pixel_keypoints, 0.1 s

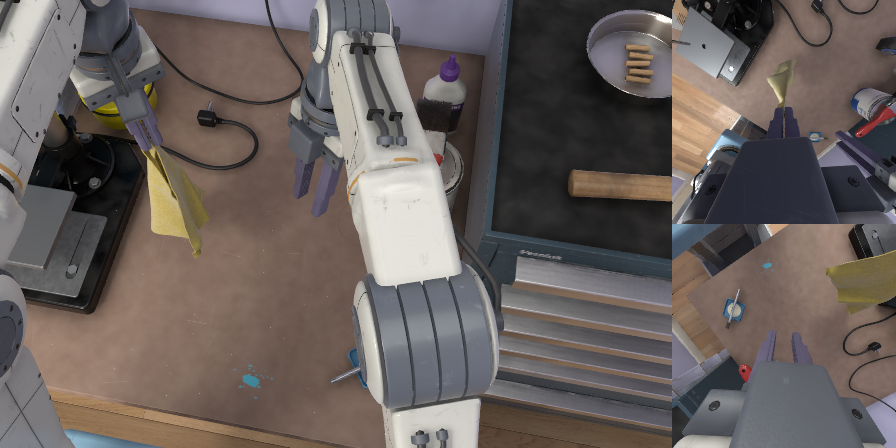R -31 -32 793, -18 59 79, -68 -66 33, 23. L -211 -98 738, 1 44 90, 84 -49 23, 2. Camera 924, -1 -45 -89

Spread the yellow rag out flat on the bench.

R494366507481487503461449505 L275268494320363497300383493
